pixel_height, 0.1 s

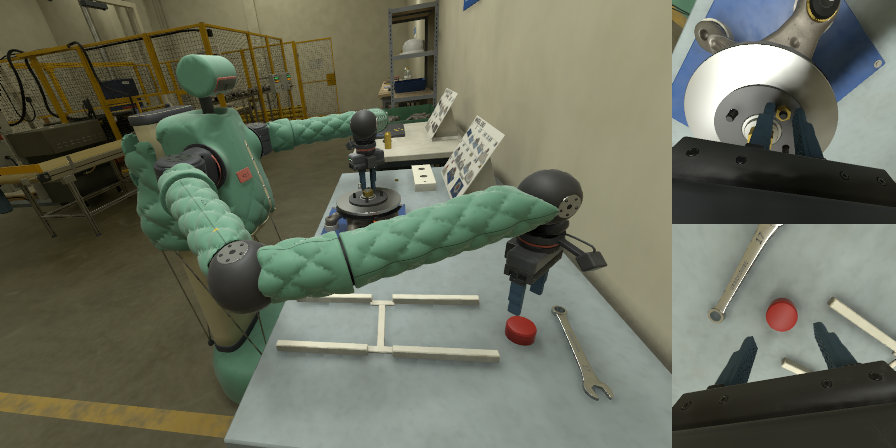R 313 432 452, 0 100 0, -81 0 -58, 72. L 67 375 991, 0 100 0, 94 0 34, 24. Base. Camera 535, -6 45 89, 99 12 0

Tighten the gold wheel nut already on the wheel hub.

R525296103500500500500 L368184167499492500500 B500500500
